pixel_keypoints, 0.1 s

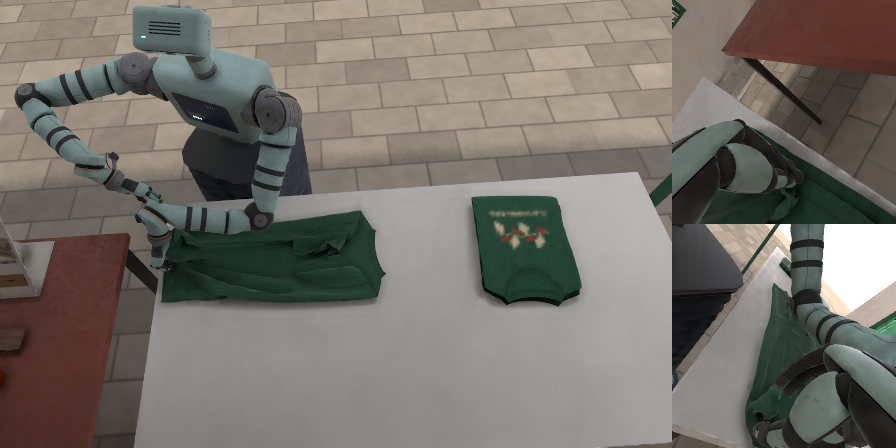R -567 -67 1391, 13 51 85, 96 17 -24, 40, tips 13 13 104, 18 65 105, 4 65 106. L -524 123 1403, 7 34 94, 19 -93 32, 0, tips 11 -41 104, 18 -38 104, 3 -38 106. Base. Camera 1284, -4 -50 -87

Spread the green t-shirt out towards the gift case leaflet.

R296432500307464501325468499t500500500i500500499m499500500 L313542500t504478490i497515492m502508495 B500500500
